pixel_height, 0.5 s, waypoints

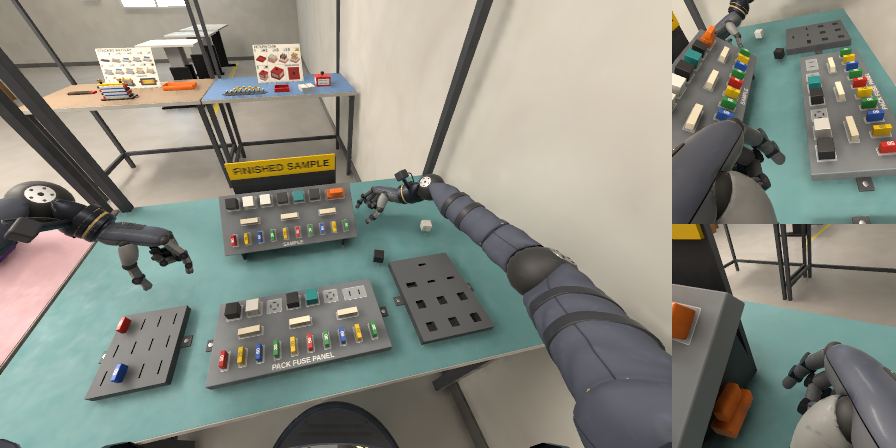R 92 501 556, -63 74 -24, -35 1 94, 41, tips 15 8 124, 15 85 125, 6 43 74, -10 40 66, -21 39 60. L -354 411 256, 20 91 -37, -87 0 -49, 42, tips 15 -8 124, 15 -86 125, 6 -44 74, -10 -40 66, -22 -39 59. Base. Head 0 45. Camera 551, 0 71 71, 100 0 0

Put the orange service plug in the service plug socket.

R360211047499497507499t500500500i500500500m500500500r500500500l501500500 L167275140500500500499t500500500i500500500m500500500r500500500l500500500 B500500500
